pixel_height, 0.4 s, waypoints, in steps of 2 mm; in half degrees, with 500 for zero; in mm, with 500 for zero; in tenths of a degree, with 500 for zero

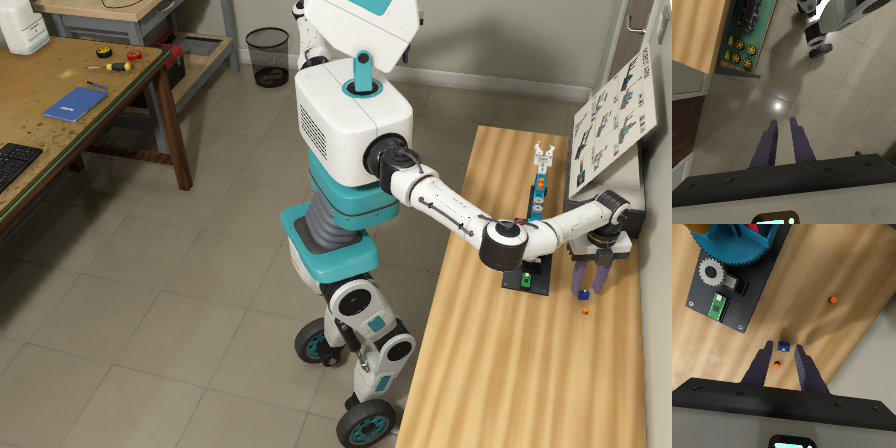R 561 1223 1105, 0 100 0, 100 0 3, 41. L 166 1047 1954, 0 100 0, -97 0 -24, 23. Base. Camera 2110, -3 67 74, 100 4 0

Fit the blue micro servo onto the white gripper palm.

R584291436500501500500 L399058531 B500500500
